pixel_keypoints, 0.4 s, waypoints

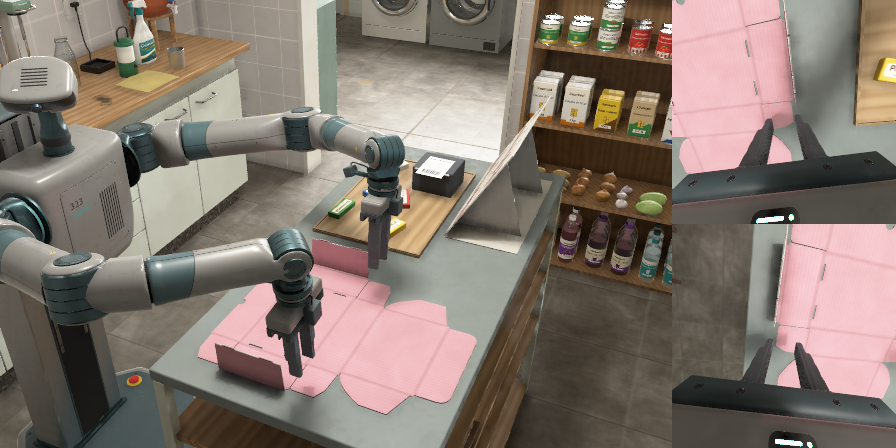R -64 257 1323, 5 79 60, 43 -57 71, 40. L 95 79 1605, -3 90 44, 43 -39 82, 40. Base. Camera 992, -1 -85 -52

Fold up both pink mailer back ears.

R462671525459755522475718524 L544514519545574518535591519 B500500500
